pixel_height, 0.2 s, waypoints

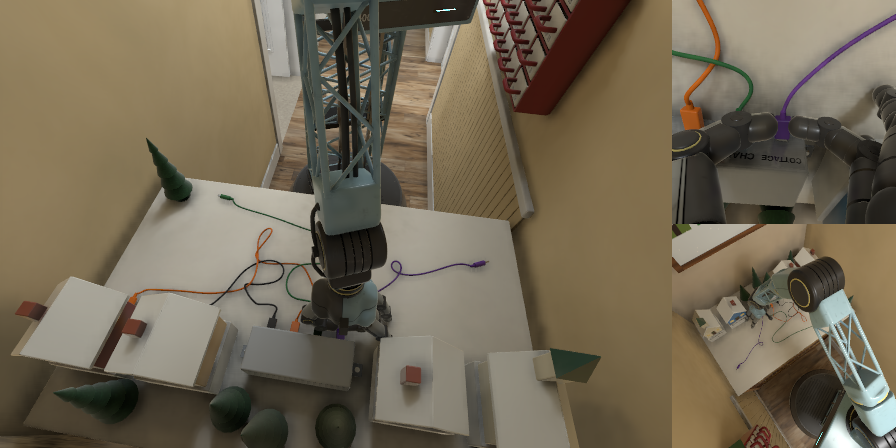R 27 648 171, 0 99 -14, 100 0 -5, 9, tips 0 -18 158, 30 95 176, 0 14 160, -30 96 176. Base. Camera 676, 2 84 54, 100 -2 0

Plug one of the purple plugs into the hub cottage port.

R341328028499499501491t500513492i500499501m500480488r500499501
